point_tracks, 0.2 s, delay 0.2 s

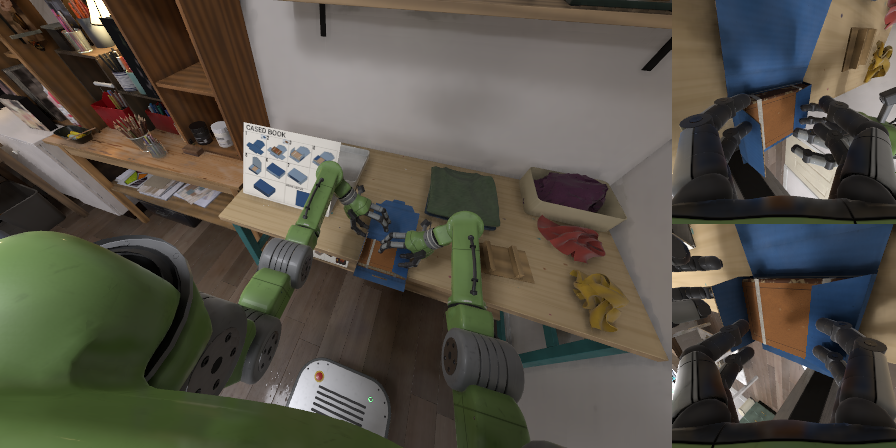R 195 101 763, -52 36 77, 79 56 27, 74, tips 18 -46 147, 18 44 147, -18 44 147, -18 -46 147. L 140 13 794, 63 63 46, 70 -21 -68, 76, tips 18 46 147, 18 -46 147, -18 -48 147, -18 45 147. Base. Camera 737, 0 -61 -79
0: (420.8, 242.1, 0.671)
1: (382.0, 245.2, 0.751)
2: (401.8, 259.5, 0.776)
3: (0.018, -0.046, 0.147)
4: (0.018, 0.044, 0.147)
5: (-0.018, 0.044, 0.147)
6: (-0.018, -0.046, 0.147)
10: (354.5, 204.0, 0.740)
11: (386.0, 223.9, 0.761)
12: (363.7, 229.2, 0.827)
13: (0.018, 0.046, 0.147)
14: (0.018, -0.046, 0.147)
15: (-0.018, -0.048, 0.147)
16: (-0.018, 0.045, 0.147)
base: (0.000, 0.000, 0.000)

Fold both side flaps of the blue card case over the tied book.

0: (420.7, 243.4, 0.674)
1: (381.1, 245.5, 0.753)
2: (402.3, 261.0, 0.781)
4: (0.018, 0.051, 0.146)
5: (-0.018, 0.053, 0.147)
10: (360.5, 206.2, 0.740)
11: (391.9, 226.0, 0.761)
12: (369.1, 231.2, 0.827)
13: (0.018, 0.047, 0.147)
15: (-0.018, -0.044, 0.146)
16: (-0.018, 0.046, 0.147)
